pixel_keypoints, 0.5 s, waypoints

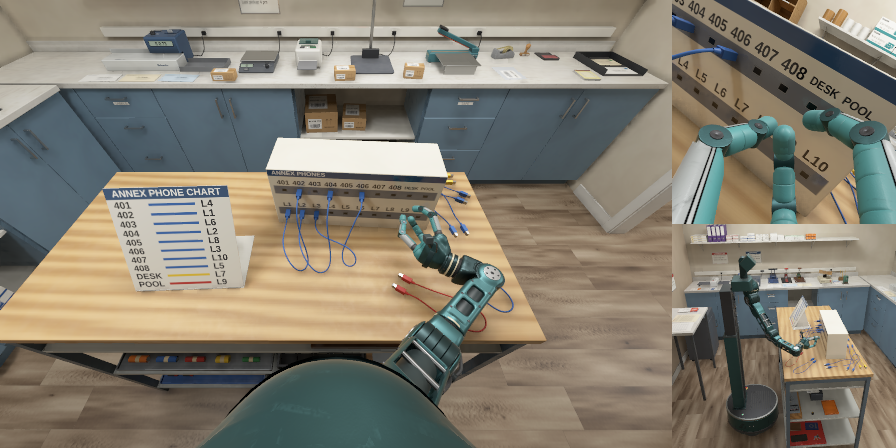R 208 -17 742, -36 -74 57, 93 -26 25, 21, tips 0 -16 153, 25 15 152, 9 -5 134. Base. Head 0 50. Camera 688, 0 -64 -77

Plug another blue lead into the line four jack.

R609542503578497511590485484i500500501m500500500 B500500500
